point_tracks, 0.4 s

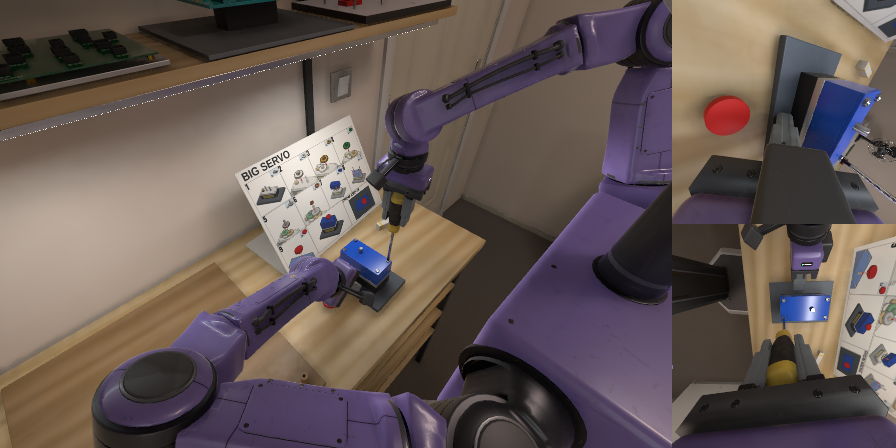R 125 -18 646, -1 73 68, -84 -37 39, 30. L 44 152 768, 42 24 87, 52 -85 -1, 0. Base. Camera 1523, 1 -73 -68
0: (404.4, 164.3, 0.565)
1: (406.3, 218.6, 0.636)
2: (384.3, 209.9, 0.656)
10: (332.2, 280.9, 0.663)
11: (355.1, 281.4, 0.768)
12: (350.9, 288.3, 0.768)
base: (0.000, 0.000, 0.000)

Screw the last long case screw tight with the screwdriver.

0: (404.4, 160.1, 0.560)
1: (405.3, 210.6, 0.642)
2: (385.9, 211.3, 0.640)
10: (332.2, 281.6, 0.666)
11: (355.0, 282.4, 0.771)
12: (350.7, 289.2, 0.771)
base: (0.000, 0.000, -0.001)
